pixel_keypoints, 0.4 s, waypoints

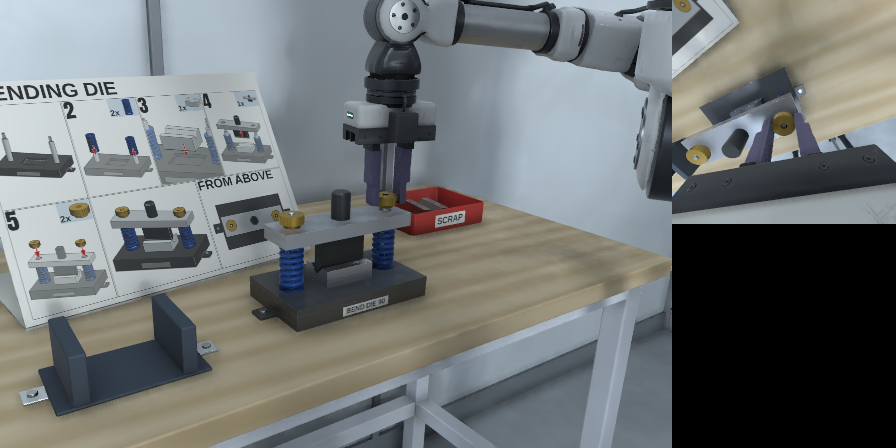R 66 -39 815, -2 95 31, 92 -10 39, 29. Base. Camera 1061, 2 -95 -31

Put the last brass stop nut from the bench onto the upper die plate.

R553319501535455511563457490
